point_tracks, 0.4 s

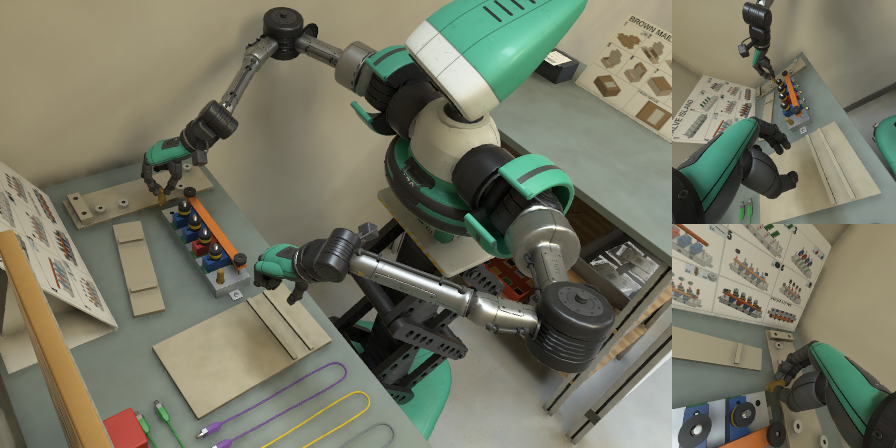R -381 -77 1242, -22 71 67, -98 -16 -15, 5, tips 15 37 124, 24 57 125, 6 57 125, -10 43 56, -22 42 51. L -96 118 1011, -18 71 68, 71 57 -41, 34, tips 15 -23 124, 23 -71 125, 6 -71 125, -10 -40 66, -21 -39 60. Base. Camera 1801, 16 -71 -68
0: (162.2, 143.8, 1.161)
1: (167.2, 188.7, 1.243)
2: (155.6, 186.8, 1.240)
3: (0.015, 0.037, 0.124)
4: (0.024, 0.057, 0.125)
5: (0.006, 0.057, 0.125)
6: (-0.010, 0.043, 0.056)
7: (-0.022, 0.042, 0.051)
10: (289.5, 242.8, 0.929)
11: (291.3, 298.2, 1.000)
12: (271.1, 279.7, 1.022)
13: (0.015, -0.023, 0.124)
14: (0.023, -0.071, 0.125)
15: (0.006, -0.071, 0.125)
16: (-0.010, -0.040, 0.066)
17: (-0.021, -0.039, 0.060)
base: (0.000, 0.000, 0.000)

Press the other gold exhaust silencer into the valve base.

0: (171.9, 147.4, 1.165)
1: (175.5, 191.6, 1.247)
2: (166.3, 189.9, 1.245)
3: (0.015, 0.047, 0.121)
4: (0.023, 0.051, 0.123)
5: (0.005, 0.051, 0.123)
6: (-0.010, 0.043, 0.055)
7: (-0.021, 0.041, 0.051)
10: (289.4, 242.8, 0.929)
11: (291.2, 298.3, 1.000)
12: (271.0, 279.8, 1.022)
13: (0.015, -0.022, 0.124)
17: (-0.022, -0.039, 0.059)
